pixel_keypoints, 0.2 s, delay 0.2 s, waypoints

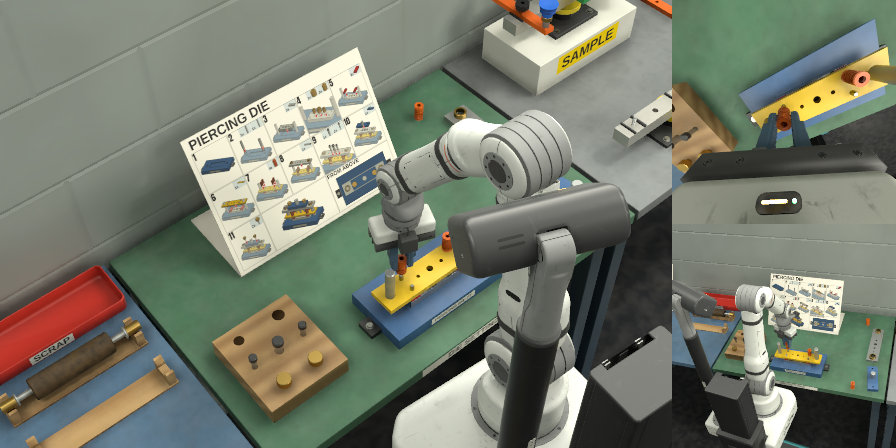R 121 68 1815, 5 64 77, 96 -24 14, 19. Base. Camera 1556, -5 -65 -76

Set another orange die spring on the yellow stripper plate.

R564503509556567509572561508 B499500500
